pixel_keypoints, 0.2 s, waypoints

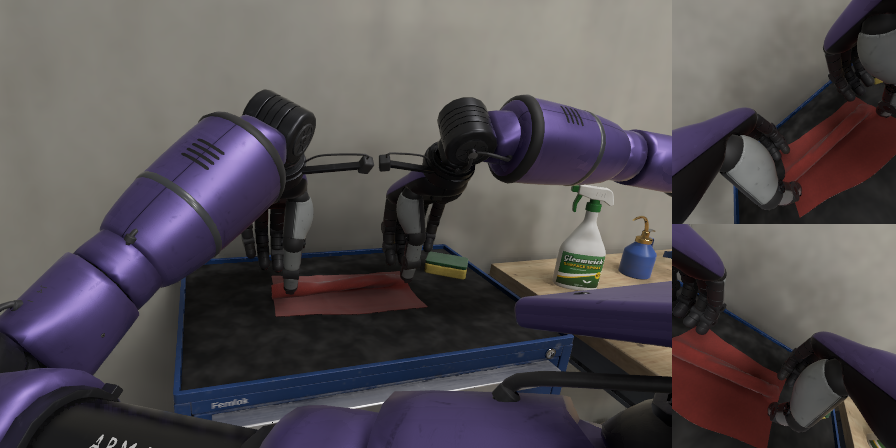R 140 83 949, -7 95 32, -17 -33 93, 54, tips 26 41 217, 36 122 219, 7 122 219, -22 123 212, -48 126 191. L -94 92 880, -4 95 32, 17 32 -93, 68, tips 26 -34 218, 37 -129 219, 7 -129 219, -22 -130 213, -48 -133 191. Camera 431, 5 -95 -32

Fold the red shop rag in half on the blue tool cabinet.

R570476500569568497559545503t501500500i500500500m500500500r500500500l500500500 L453481498454579502452553496t500501500i500500500m500500500r500500500l500500500
